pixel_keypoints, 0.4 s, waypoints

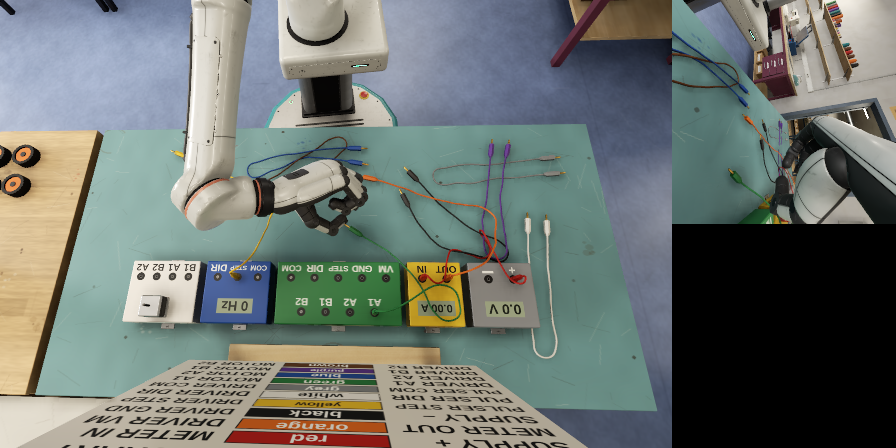R 34 -16 707, 62 53 58, 63 -78 4, 4, tips 24 48 155, 25 86 157, 9 62 106, -14 57 93, -31 56 84. Base. Camera 774, -5 -32 -95

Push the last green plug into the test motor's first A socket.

R494455498513492548517481548t500500500i500500500m500500500r500500500l500500500 B500500500
